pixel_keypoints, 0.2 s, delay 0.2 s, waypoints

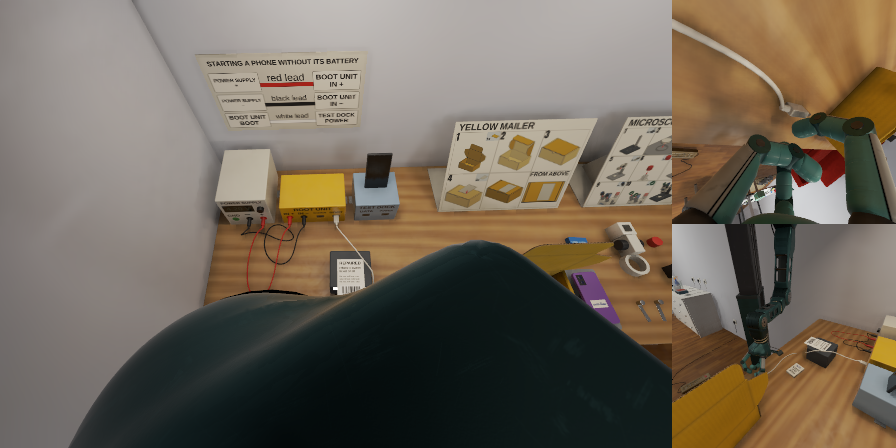R 346 302 782, 54 28 79, 81 -43 -40, 28, tips 0 29 105, 16 9 137, -16 9 137. Base. Head -42 62. Camera 848, 0 -47 -88

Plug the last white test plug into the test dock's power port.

R612658508612656511629649510t500499498i500500500m500500500 B500500500 E501500
